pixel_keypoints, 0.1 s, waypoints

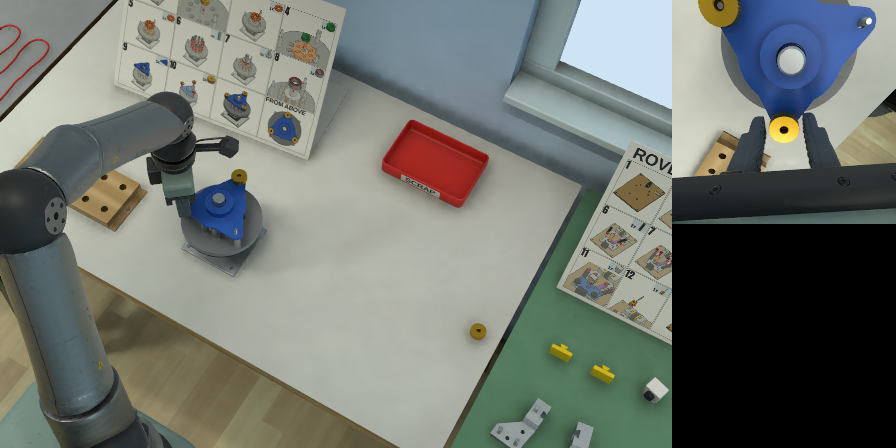R -255 -40 1592, -3 52 86, 18 85 -50, 34. Base. Camera 2303, 3 -52 -86

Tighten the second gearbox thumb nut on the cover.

R339402500334454495362473506 B500500500
